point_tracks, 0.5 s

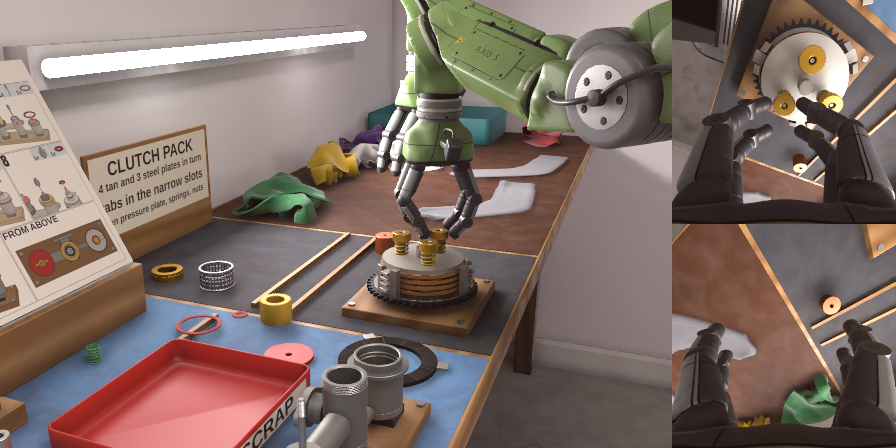R 148 -109 1194, 1 96 29, -81 18 -56, 126, tips 18 -74 147, 18 74 146, -18 74 146, -18 -74 147. L 140 2 970, 2 96 29, -100 4 -7, 26, tips 19 21 147, 18 -21 147, -18 -21 146, -18 21 146. Base. Camera 391, -1 -96 -29
0: (422.8, 89.3, 1.158)
1: (451.5, 154.5, 1.234)
2: (388.5, 165.7, 1.153)
3: (0.018, -0.074, 0.147)
4: (0.018, 0.074, 0.146)
5: (-0.018, 0.074, 0.146)
6: (-0.018, -0.074, 0.147)
10: (437.4, 139.2, 0.934)
11: (419.1, 225.0, 0.968)
12: (451.5, 223.6, 0.971)
13: (0.019, 0.021, 0.147)
14: (0.018, -0.021, 0.147)
15: (-0.018, -0.021, 0.146)
16: (-0.018, 0.021, 0.146)
base: (0.000, 0.000, 0.000)

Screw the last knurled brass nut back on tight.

0: (422.7, 89.4, 1.158)
1: (451.4, 154.5, 1.235)
2: (388.4, 165.7, 1.153)
5: (-0.018, 0.073, 0.147)
10: (434.6, 139.3, 0.933)
11: (424.6, 225.5, 0.965)
12: (440.1, 223.6, 0.972)
13: (0.019, 0.007, 0.142)
14: (0.018, -0.003, 0.140)
15: (-0.018, -0.004, 0.140)
16: (-0.018, 0.004, 0.140)
